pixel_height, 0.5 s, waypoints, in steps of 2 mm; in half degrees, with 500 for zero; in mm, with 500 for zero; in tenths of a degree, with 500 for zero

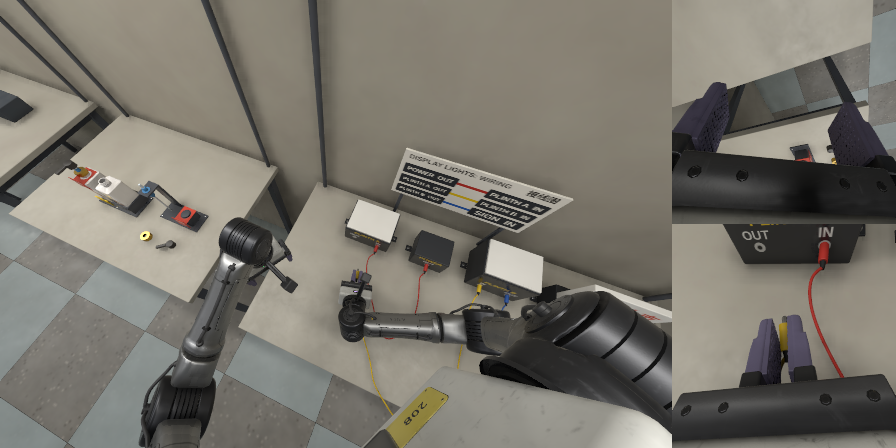R 70 800 191, 15 50 85, 99 0 -17, 11. L -170 605 171, 0 100 0, -80 0 -60, 94. Base. Camera 1698, 0 90 43, 100 0 0

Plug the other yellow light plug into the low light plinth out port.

R347249438500521500489 L268265547 B500500500
